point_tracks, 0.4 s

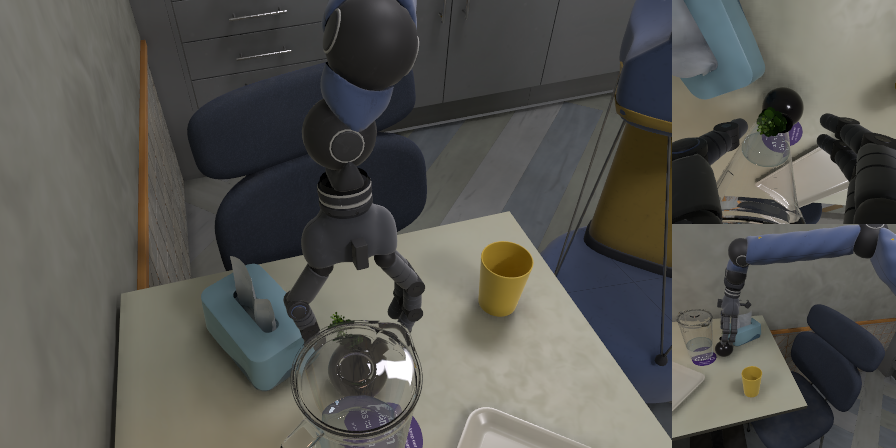R 28 128 725, 9 84 53, 96 -22 19, 94, tips 0 -60 177, 15 57 179, -15 57 178. Camera 716, -5 -72 -69
0: (349.2, 245.9, 0.662)
1: (313.5, 334.4, 0.715)
2: (398.4, 311.8, 0.736)
3: (0.000, -0.060, 0.177)
4: (0.015, 0.057, 0.179)
5: (-0.015, 0.057, 0.178)

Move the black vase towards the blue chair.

0: (345.9, 247.3, 0.677)
1: (312.2, 340.3, 0.719)
2: (396.9, 313.7, 0.747)
3: (0.000, -0.062, 0.176)
4: (0.015, 0.059, 0.178)
5: (-0.015, 0.059, 0.178)
